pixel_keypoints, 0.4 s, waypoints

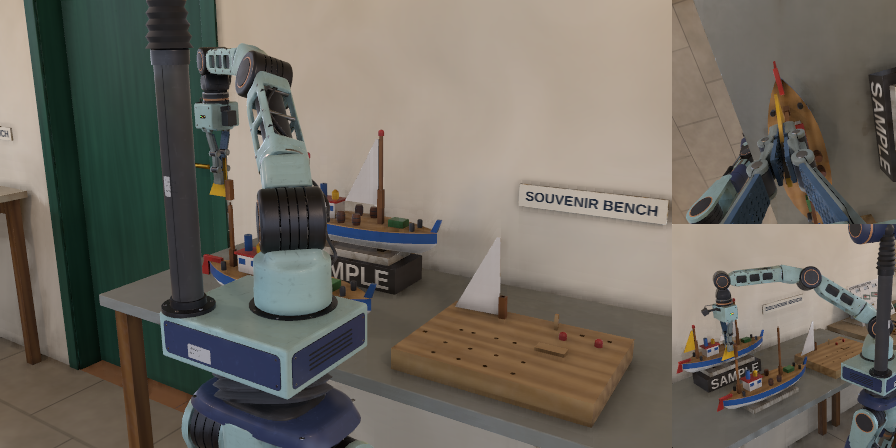R -287 -119 1710, 2 97 26, 57 -22 79, 3. Base. Camera 609, -1 -96 -26

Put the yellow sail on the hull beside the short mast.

R382362502383435503387432500 B500500500
